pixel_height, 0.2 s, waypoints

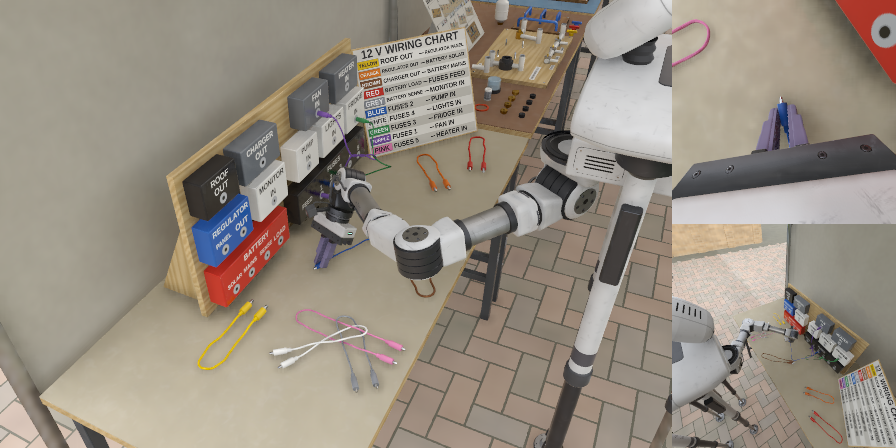R -84 1036 1189, -37 87 -34, -67 0 74, 12. Base. Camera 1051, -3 61 79, 100 4 0

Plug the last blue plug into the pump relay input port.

R321258021500501500488
